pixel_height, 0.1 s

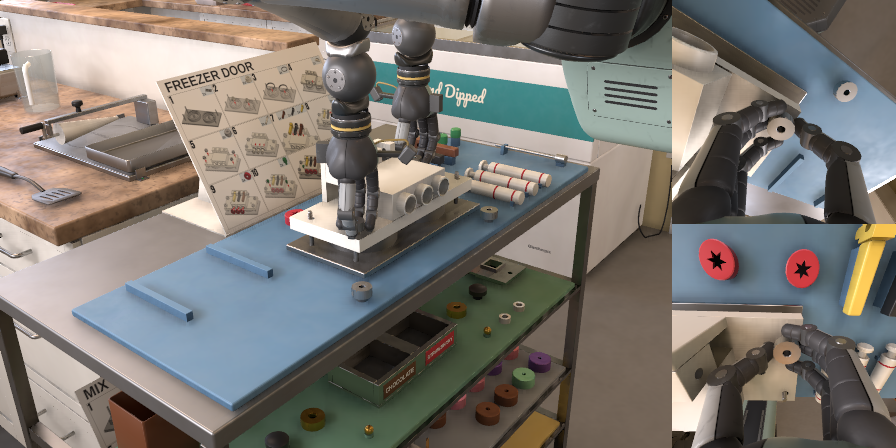R 127 474 1320, 0 100 0, 58 0 82, 22, tips 0 -17 144, 23 7 143, 0 23 147, -23 7 143. L 10 475 1038, 0 100 1, -24 1 -97, 22, tips 0 17 144, 23 -7 143, 0 -23 147, -23 -6 143. Base. Camera 566, -2 42 91, 100 4 0

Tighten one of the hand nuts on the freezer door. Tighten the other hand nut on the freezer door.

R412159091500560500485t500519491i500499500m500479494r500499500 L353222092500560501485t500481492i500501500m500519494r500501500
